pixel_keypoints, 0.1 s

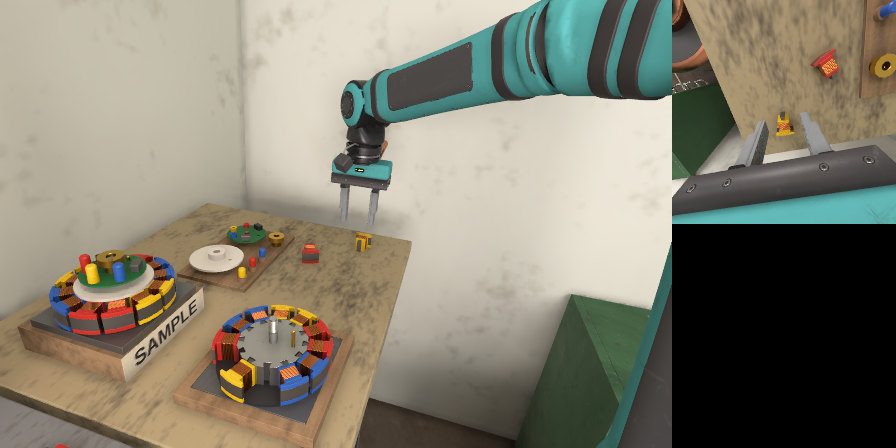R 44 -14 803, -6 91 41, -96 -17 22, 45. Base. Camera 408, 6 -91 -42

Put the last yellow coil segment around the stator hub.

R531412539542498534510488541 B500500500
